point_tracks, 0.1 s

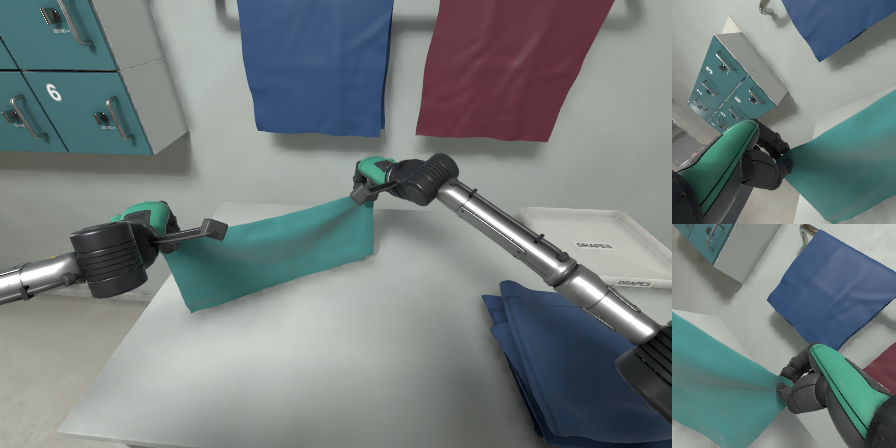R 56 -59 635, -16 47 87, -36 -85 39, 0, tips 15 45 121, 18 59 126, 3 54 124, -13 49 122, -28 51 109. L -288 34 517, -16 47 87, 36 85 -39, 0, tips 17 -44 122, 23 -58 127, 3 -57 125, -13 -50 122, -27 -52 109. Base. Head 6 31. Camera 531, -1 -79 -61
0: (376.5, 159.6, 0.530)
1: (362.6, 199.6, 0.631)
2: (359.0, 192.1, 0.639)
3: (0.015, 0.045, 0.121)
4: (0.018, 0.059, 0.126)
5: (0.003, 0.054, 0.124)
6: (-0.013, 0.049, 0.122)
7: (-0.028, 0.051, 0.109)
10: (144.4, 207.4, 0.412)
11: (172.6, 247.2, 0.513)
12: (170.9, 237.3, 0.521)
13: (0.017, -0.044, 0.122)
14: (0.023, -0.058, 0.127)
15: (0.003, -0.057, 0.125)
16: (-0.013, -0.050, 0.122)
17: (-0.027, -0.052, 0.109)
base: (0.000, 0.000, 0.000)
head: (0.100, 0.549)

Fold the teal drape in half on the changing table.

0: (367.7, 156.0, 0.552)
1: (352.5, 193.7, 0.654)
2: (348.6, 186.4, 0.660)
3: (0.018, 0.065, 0.111)
4: (0.019, 0.038, 0.118)
5: (0.004, 0.047, 0.121)
10: (144.3, 211.8, 0.410)
11: (168.7, 249.4, 0.511)
12: (166.0, 239.5, 0.517)
13: (0.018, -0.065, 0.112)
14: (0.020, -0.039, 0.119)
15: (0.005, -0.049, 0.122)
